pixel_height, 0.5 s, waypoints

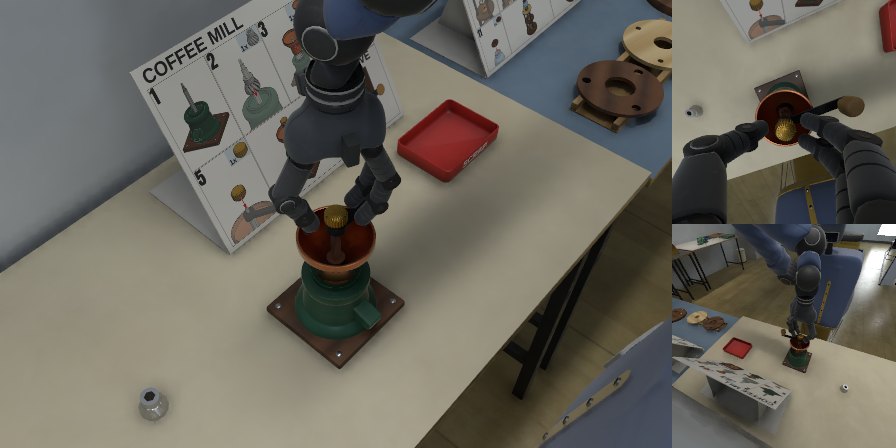R -2 660 570, 0 100 0, 92 1 39, 40, tips 0 -32 177, 15 31 178, -15 31 178. Camera 873, 0 77 64, 100 0 0

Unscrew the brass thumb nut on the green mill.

R335210213500610499499t500500500i500500500m500500500
